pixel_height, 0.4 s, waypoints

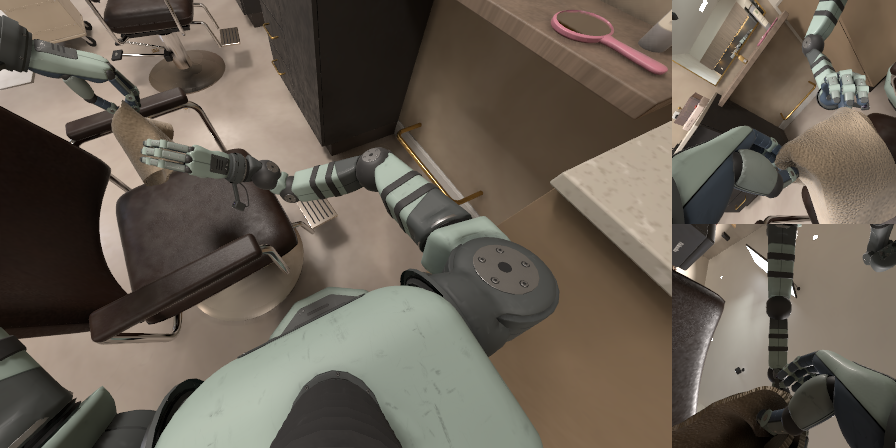R -330 328 288, -98 -17 7, 11 -84 -52, 44, tips 13 11 104, 17 68 105, 3 68 105, -11 69 102. L -392 289 371, 1 100 1, -86 2 -52, 3, tips 13 -35 103, 16 -52 106, 3 -49 105, -10 -44 102. Camera 631, 0 90 43, 100 0 0

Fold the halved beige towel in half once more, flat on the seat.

R156158311501495490490t500504500i500495500m500497499r500493500 L126111342500500500497t503486494i500514495m501504498r500500500
